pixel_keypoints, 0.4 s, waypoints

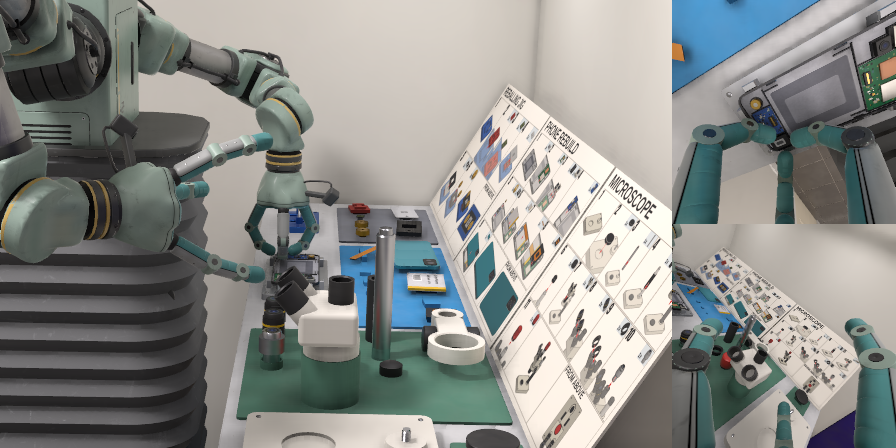R -108 -24 1212, 80 -6 60, 60 19 -78, 142, tips 0 -82 147, 71 41 147, -71 41 147. L -91 54 1880, -3 97 26, 7 26 -96, 21, tips 0 16 131, 18 -8 132, -18 -9 133. Base. Camera 1313, 3 -97 -25

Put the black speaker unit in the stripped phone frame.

R300474500363447500441487500 L447419497447529495445519498t500502501i500499501m500500500 B500500500
